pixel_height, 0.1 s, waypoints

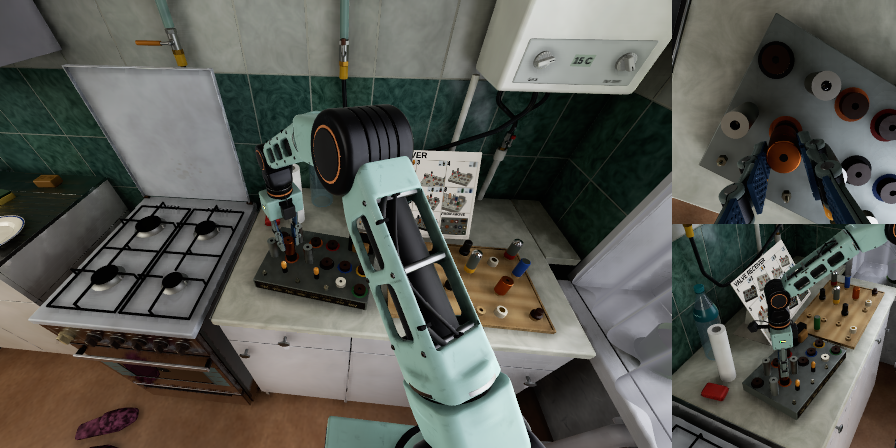R -141 591 545, -1 100 0, 85 1 53, 31. Base. Camera 713, 0 69 72, 100 0 0

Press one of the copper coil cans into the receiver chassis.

R288242115500500500469 B499500500
